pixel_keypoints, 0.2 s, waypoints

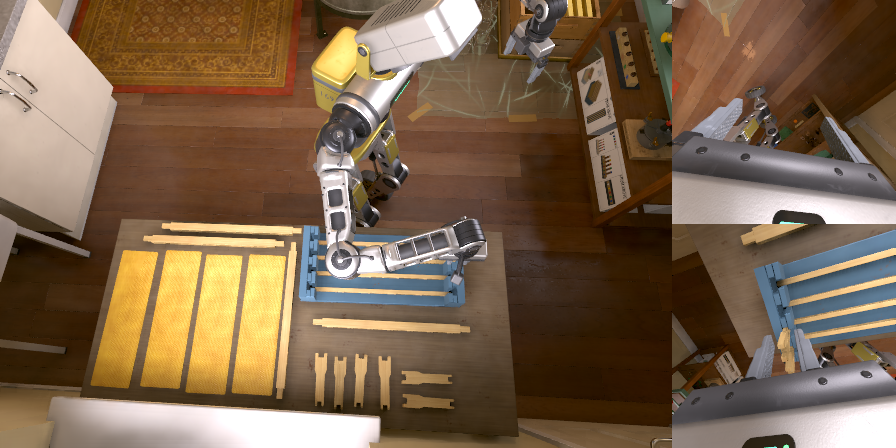R 328 98 1114, 15 35 93, -99 -1 16, 30. L 557 -483 1245, 4 33 94, 45 84 -31, 110. Base. Camera 1293, -5 -33 -94

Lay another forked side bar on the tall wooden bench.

R635514498634536502615535497 L698216500694284500669239500 B500500500
